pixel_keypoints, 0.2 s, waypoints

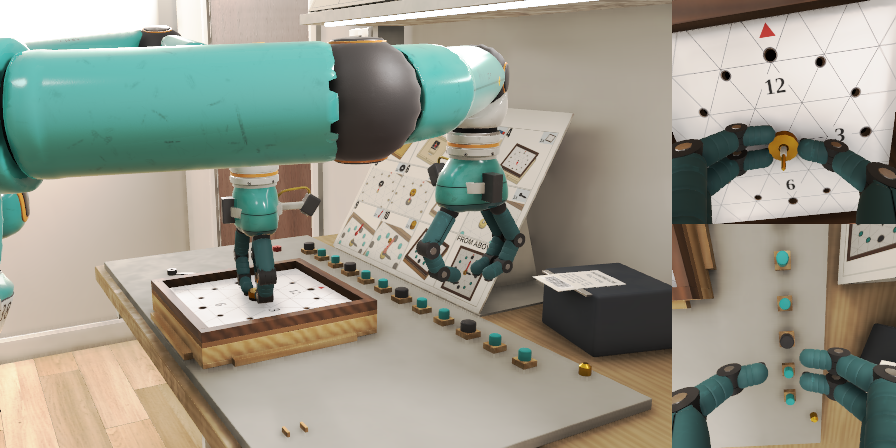R 156 66 845, 1 97 23, 89 -12 45, 26, tips 0 -22 130, 12 21 131, -12 21 131. L -98 94 914, 1 97 23, 29 21 -93, 19, tips 0 20 129, 12 -16 130, -12 -17 130. Base. Camera 337, -1 -97 -22

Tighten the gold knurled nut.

R634433500614587498647577501t500500500i500500500m500501500 L419471501429615498416600503t500503500i500495500m500496500 B500500500
